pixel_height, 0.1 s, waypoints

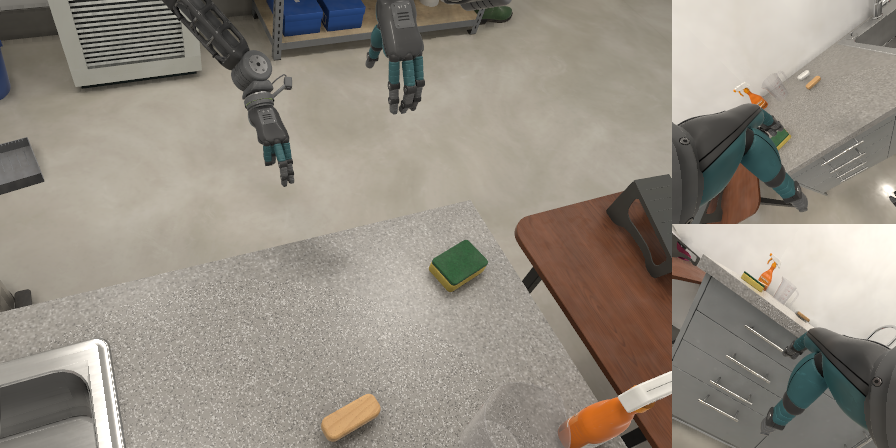R -10 926 829, 15 91 -39, 33 -42 -85, 96, tips 15 -12 123, 24 102 126, 6 106 125, -10 40 66. L 157 598 749, 0 100 0, -35 0 94, 96, tips 15 12 123, 21 -106 124, 4 -106 125, -13 -107 122. Base. Camera 1017, 10 80 59, 99 -12 0

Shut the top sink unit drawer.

done
